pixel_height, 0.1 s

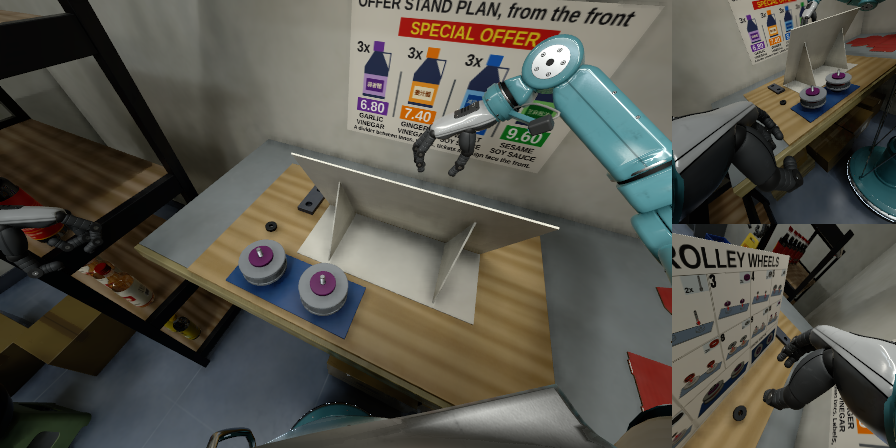R 217 313 434, 0 100 0, -94 0 35, 48, tips 15 15 124, 24 78 126, 6 78 125. L -446 363 230, 35 89 -30, -65 0 -76, 18, tips 17 -23 107, 17 -70 108, 6 -43 74. Base. Camera 526, 0 75 66, 100 0 0

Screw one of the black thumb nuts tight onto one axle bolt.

R437166213500500500501t500500500i500501500m501500500 L079261164500500500500t499501500i500499500m500500500 B499498511
